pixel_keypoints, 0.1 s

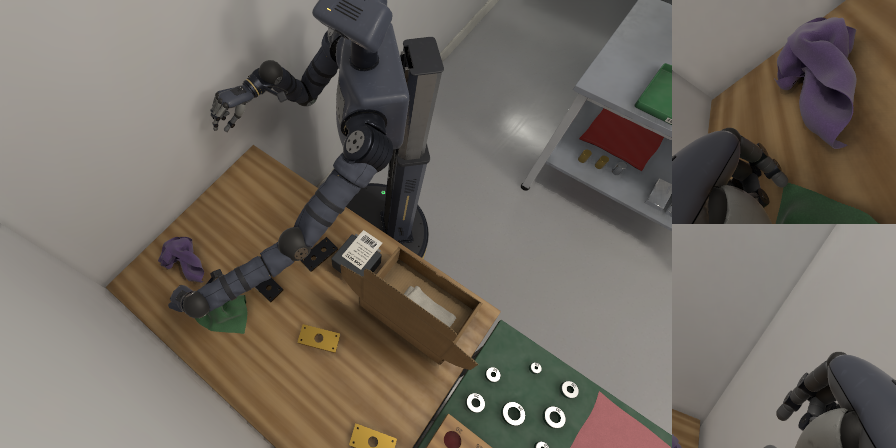R -344 -291 1352, -48 76 44, -60 7 -79, 13, tips 15 27 124, 15 66 125, 7 44 74, -10 41 66, -21 39 59. L -449 248 1425, 5 44 89, 86 43 -27, 29, tips 15 -17 124, 15 -76 125, 7 -44 74, -10 -41 66, -21 -39 59. Base. Camera 1386, -5 -44 -89

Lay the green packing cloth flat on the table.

R401302500389355497382354503t500500500i500501500m500499499r500500500l500500500 L345597501364619502354610500t499500500i500500500m500500499r500500500l501500499 B500500500
